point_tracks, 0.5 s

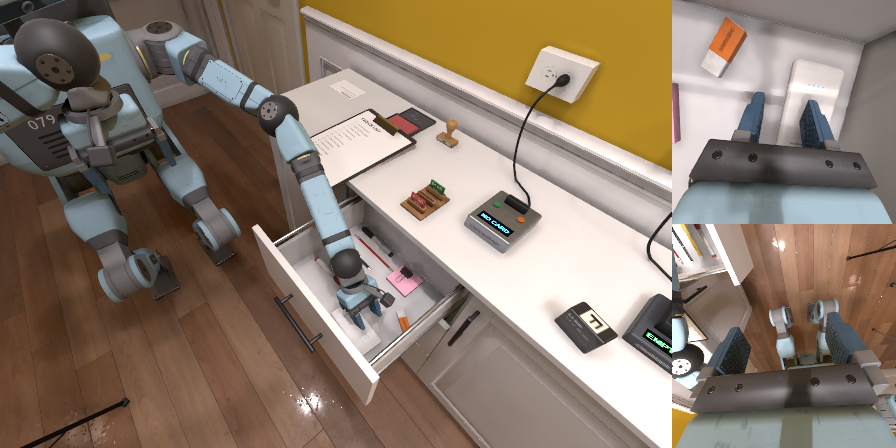R -326 -91 508, 2 63 78, -79 49 -37, 94. L 80 239 811, 32 85 41, -79 48 -38, 46. Camera 818, -2 -63 -78
0: (87.6, 97.6, 0.414)
1: (169.2, 152.9, 0.529)
2: (96.8, 182.4, 0.487)
10: (352.0, 279.1, 0.762)
11: (356.3, 323.0, 0.798)
12: (375.5, 307.9, 0.823)

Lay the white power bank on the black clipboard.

0: (88.1, 97.8, 0.414)
1: (169.6, 153.1, 0.529)
2: (97.2, 182.5, 0.487)
10: (353.8, 275.2, 0.769)
11: (357.2, 317.8, 0.810)
12: (376.0, 303.1, 0.834)
